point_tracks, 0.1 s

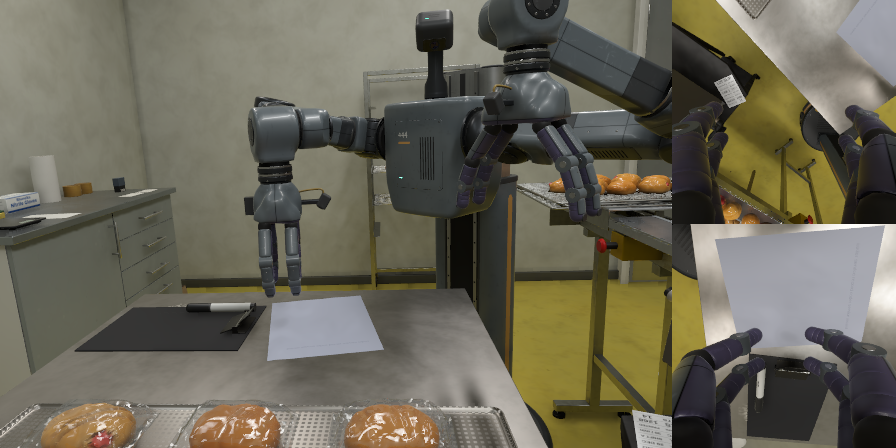R -94 101 847, 6 98 20, 6 20 -98, 53, tips 22 -36 176, 22 36 176, -22 36 176, -22 -37 176. L 271 -33 681, 6 98 20, -63 -12 76, 151, tips 22 88 176, 22 -88 176, -22 -88 176, -22 88 176. Camera 1192, -5 -98 -20
0: (277.5, 213.6, 0.823)
1: (283.8, 272.7, 0.883)
2: (281.7, 285.5, 0.811)
3: (0.022, -0.036, 0.176)
4: (0.022, 0.036, 0.176)
5: (-0.022, 0.036, 0.176)
6: (-0.022, -0.037, 0.176)
10: (523.9, 115.8, 0.657)
11: (471.3, 195.8, 0.747)
12: (582.9, 206.0, 0.616)
13: (0.022, 0.088, 0.176)
14: (0.022, -0.088, 0.176)
15: (-0.022, -0.088, 0.176)
16: (-0.022, 0.088, 0.176)

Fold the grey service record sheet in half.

0: (302.3, 218.1, 0.807)
1: (306.1, 278.1, 0.867)
2: (307.9, 291.5, 0.795)
3: (0.022, -0.037, 0.176)
10: (524.0, 115.7, 0.657)
11: (471.3, 195.6, 0.747)
12: (582.9, 205.8, 0.616)
